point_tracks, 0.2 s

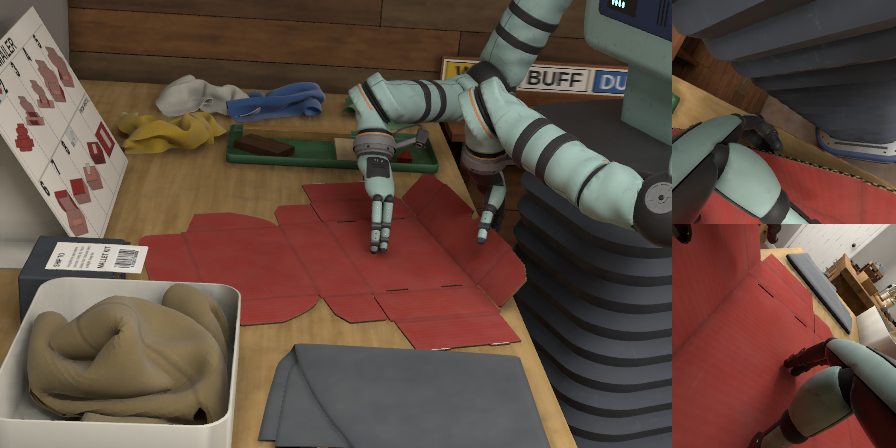R 63 14 1560, -8 92 38, 2 38 -92, 81, tips 13 -11 103, 18 89 104, 4 90 105. L 214 21 1488, -17 98 7, -28 2 -96, 78, tips 17 21 99, 20 -67 88, 4 -71 93. Base. Camera 645, 7 -91 -40
0: (384.4, 156.9, 1.514)
1: (374.9, 219.6, 1.606)
2: (379.1, 245.5, 1.513)
3: (0.013, -0.011, 0.103)
4: (0.018, 0.089, 0.104)
5: (0.004, 0.090, 0.105)
10: (498.7, 155.2, 1.480)
11: (478.4, 238.7, 1.441)
12: (487.8, 236.2, 1.535)
13: (0.017, 0.021, 0.099)
14: (0.020, -0.067, 0.088)
15: (0.004, -0.071, 0.093)
base: (0.000, 0.000, 0.000)

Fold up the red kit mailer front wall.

0: (384.0, 160.6, 1.515)
1: (374.9, 221.7, 1.609)
2: (379.0, 249.2, 1.517)
5: (0.004, 0.083, 0.107)
10: (497.8, 154.5, 1.483)
11: (477.2, 237.7, 1.446)
12: (486.7, 235.2, 1.539)
14: (0.020, -0.068, 0.089)
15: (0.004, -0.071, 0.094)
